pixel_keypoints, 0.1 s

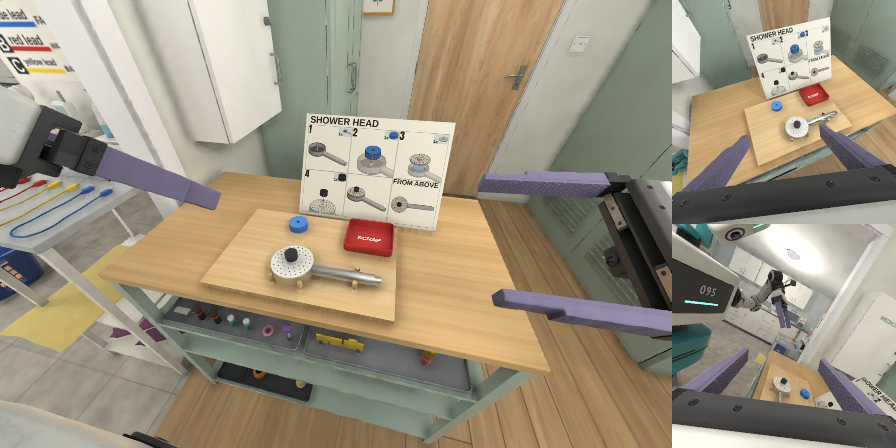R 175 10 250, -97 -9 22, 19 -85 49, 128. L -217 -49 313, 35 20 91, 88 26 -40, 128. Camera 464, 0 -77 -64

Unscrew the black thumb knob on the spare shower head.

L212371546376461520313430528
